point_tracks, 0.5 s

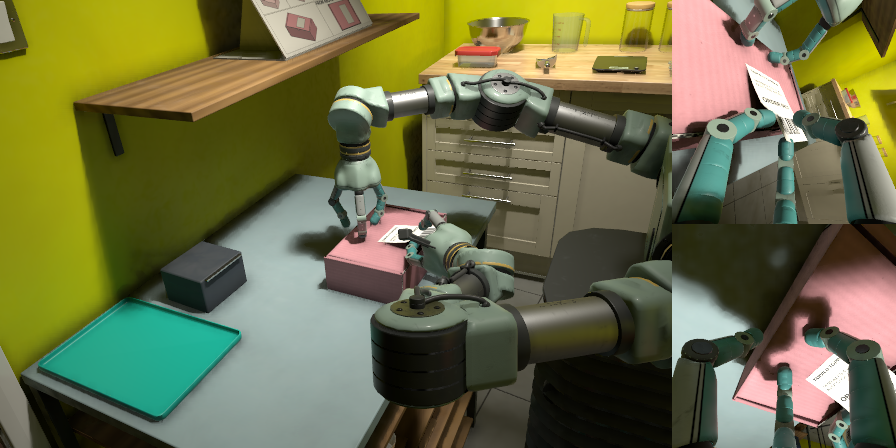R 51 -1 1093, 9 88 47, 88 16 -45, 49, tips 0 -33 147, 28 16 146, -27 17 146. L 167 25 994, -21 -21 95, -9 -97 -24, 25, tips 0 19 146, 17 -9 147, -22 -10 146. Base. Camera 1413, -8 -88 -48
0: (355.7, 168.9, 1.036)
1: (344.8, 220.0, 1.109)
2: (374.8, 225.3, 1.077)
3: (0.000, -0.033, 0.147)
4: (0.028, 0.016, 0.146)
5: (-0.027, 0.017, 0.146)
10: (450.7, 253.3, 0.880)
11: (423.2, 224.6, 0.989)
12: (424.4, 247.7, 1.000)
13: (0.000, 0.019, 0.146)
14: (0.017, -0.009, 0.147)
15: (-0.022, -0.010, 0.146)
base: (0.000, 0.000, 0.000)

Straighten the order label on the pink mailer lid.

0: (355.2, 171.3, 1.039)
1: (343.7, 221.8, 1.113)
2: (375.1, 227.4, 1.080)
4: (0.031, 0.016, 0.148)
5: (-0.031, 0.015, 0.148)
10: (451.3, 254.2, 0.877)
11: (424.2, 226.2, 0.986)
12: (425.3, 247.6, 0.996)
14: (0.017, -0.009, 0.146)
15: (-0.015, -0.010, 0.147)
